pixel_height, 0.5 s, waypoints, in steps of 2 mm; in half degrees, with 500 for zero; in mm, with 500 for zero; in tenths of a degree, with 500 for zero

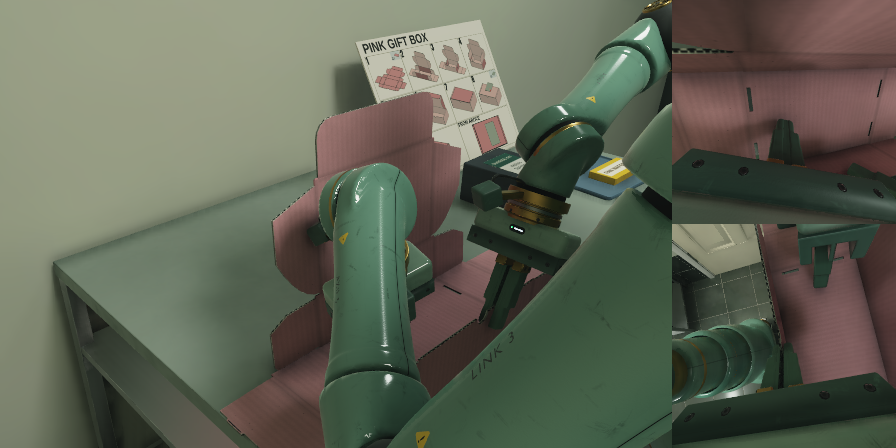R 188 413 576, -30 91 -29, -69 0 72, 3. L 64 443 562, 15 96 24, 85 -25 46, 0. Base. Camera 1290, 0 45 89, 100 -1 0

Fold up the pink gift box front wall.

R492315439500500500498 L390343423491487508523 B500500500
